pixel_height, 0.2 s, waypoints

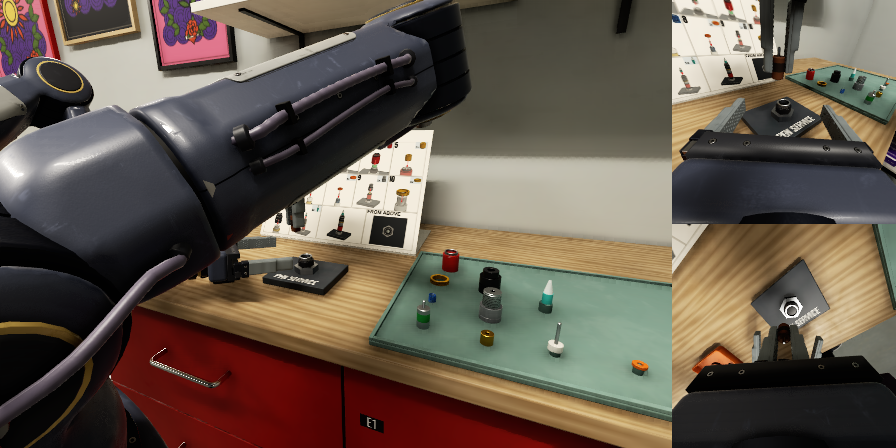R -81 171 612, 0 100 0, 55 0 -83, 17. L -114 224 584, 92 9 39, 39 0 -92, 110. Base. Camera 288, -1 29 96, 100 3 0

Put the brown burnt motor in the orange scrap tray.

R278206138500494500494 L276251064500500500500 B500500500
